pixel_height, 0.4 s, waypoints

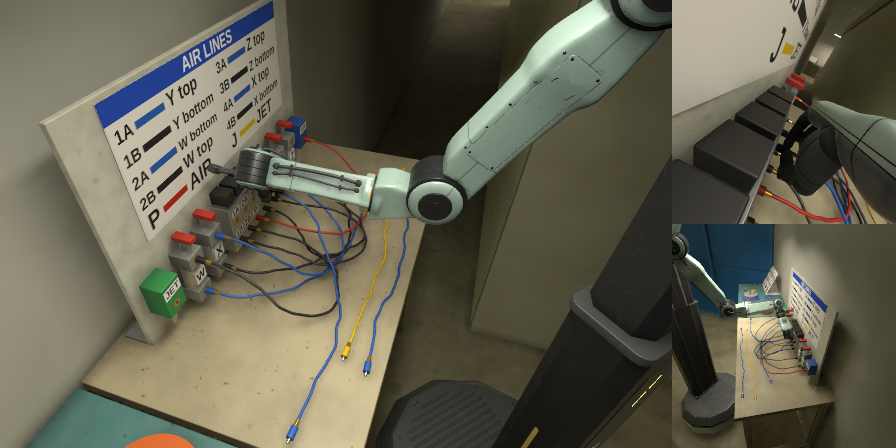R -170 654 868, -15 96 24, 31 -19 93, 0, tips 20 51 129, 23 76 131, 8 54 76, -14 52 67. Base. Camera 762, 0 66 76, 100 0 0

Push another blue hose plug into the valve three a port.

R264192108500506501501t507523484i505478487m500500499r500501500 B500500500
